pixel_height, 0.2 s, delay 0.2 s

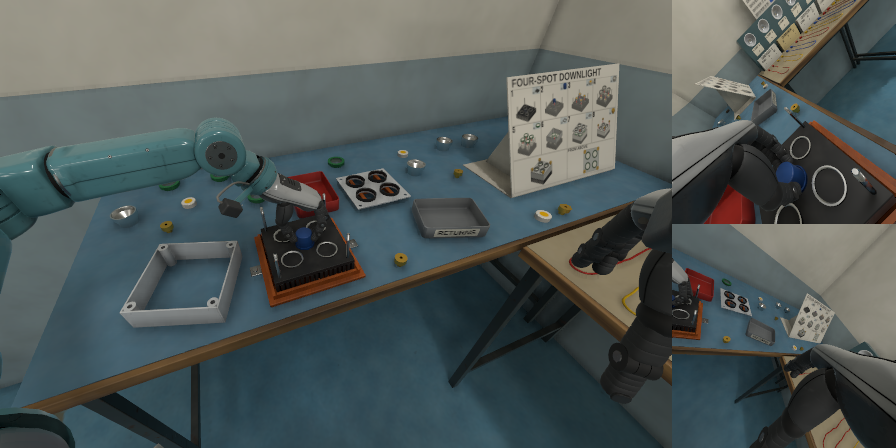R 209 192 118, 0 100 0, 46 0 89, 96, tips 15 -12 123, 21 106 124, 4 106 125. L -63 374 392, 0 100 0, -95 0 -31, 24, tips 14 -27 124, 21 -66 125, 4 -67 125. Base. Camera 442, 0 66 75, 100 0 0

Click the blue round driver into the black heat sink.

R603308250 L302234071500501500486t501498500i500501500m500500500 B500500500
